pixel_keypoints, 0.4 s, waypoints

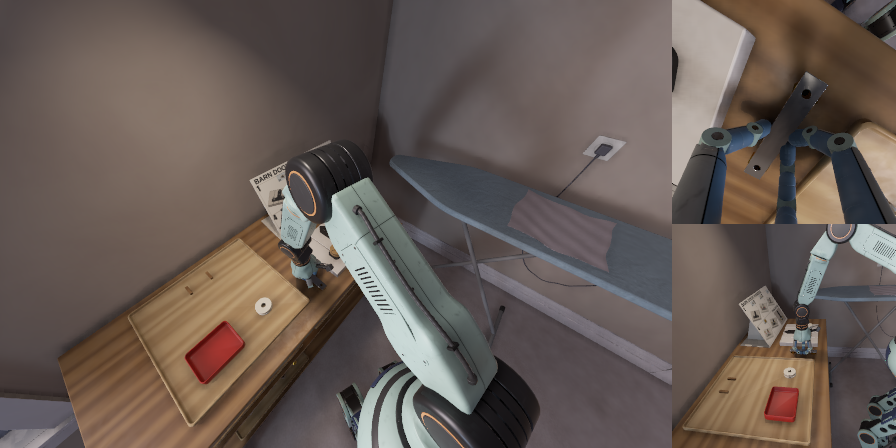R -101 202 847, 7 59 80, -66 63 -41, 18, tips 0 -25 146, 8 10 142, -8 10 142. Base. Camera 790, 0 -66 -75

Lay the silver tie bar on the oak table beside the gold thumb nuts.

R467557500478571504467586496t500491500i512506502m488506502 B500500500
